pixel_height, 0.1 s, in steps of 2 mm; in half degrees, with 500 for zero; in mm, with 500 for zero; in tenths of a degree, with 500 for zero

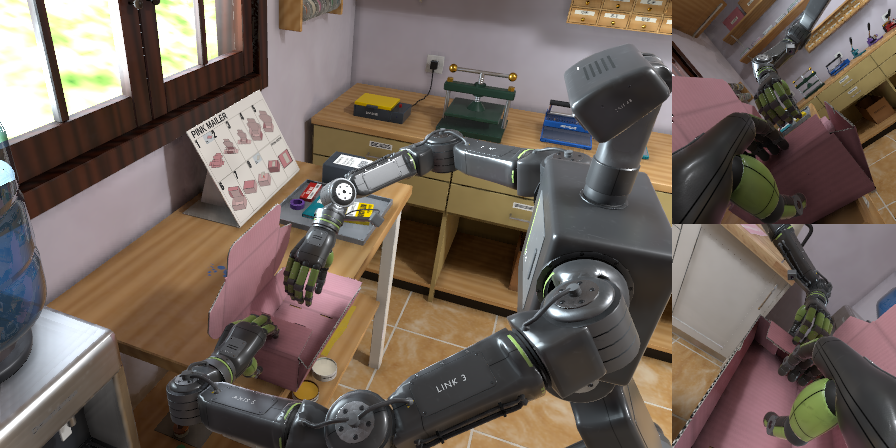R -13 724 910, -10 97 -21, -39 -23 -89, 47, tips 15 17 124, 21 78 125, 4 79 126, -12 80 122, -27 82 109. L -98 752 764, 24 75 61, -31 66 -69, 56, tips 15 -12 124, 21 -82 125, 4 -84 126, -13 -82 122, -27 -84 110. Base. Camera 1644, 3 52 86, 100 -5 0

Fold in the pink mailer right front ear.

R321287463487507506503t500498500i500501500m500501500l500500500 L265355439495500500485t500499500i500504500m500514499r500500500l500500500 B500500500
